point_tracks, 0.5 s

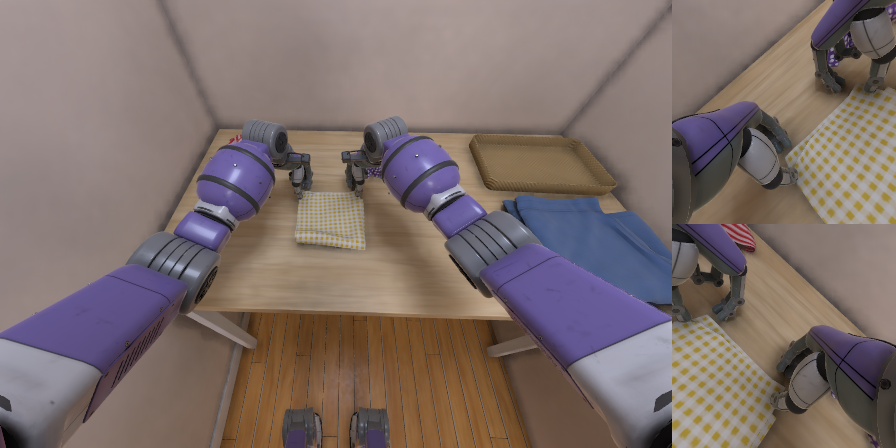R 55 -104 688, -2 72 70, -25 -68 69, 30, tips 15 24 124, 24 69 125, 6 69 125, -10 40 66. L -95 -98 683, 2 72 69, -26 68 -69, 30, tips 15 -24 124, 24 -69 125, 6 -69 125, -10 -40 66. Base. Head 0 54. Camera 1317, 0 -58 -81
0: (357.6, 147.8, 0.605)
1: (356.8, 191.9, 0.671)
2: (351.4, 182.0, 0.706)
3: (0.015, 0.024, 0.124)
4: (0.024, 0.069, 0.125)
5: (0.006, 0.069, 0.125)
6: (-0.010, 0.040, 0.066)
10: (296.2, 149.7, 0.599)
11: (298.7, 194.0, 0.665)
12: (304.9, 184.0, 0.700)
13: (0.015, -0.024, 0.124)
14: (0.024, -0.069, 0.125)
15: (0.006, -0.069, 0.125)
16: (-0.010, -0.040, 0.066)
base: (0.000, 0.000, 0.000)
head: (0.000, 0.950)

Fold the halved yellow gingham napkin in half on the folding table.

0: (358.4, 151.3, 0.602)
1: (357.5, 195.3, 0.668)
2: (352.1, 185.2, 0.703)
5: (0.006, 0.070, 0.125)
10: (295.1, 152.7, 0.596)
11: (297.7, 197.0, 0.662)
12: (304.0, 186.7, 0.697)
14: (0.024, -0.070, 0.125)
15: (0.006, -0.069, 0.126)
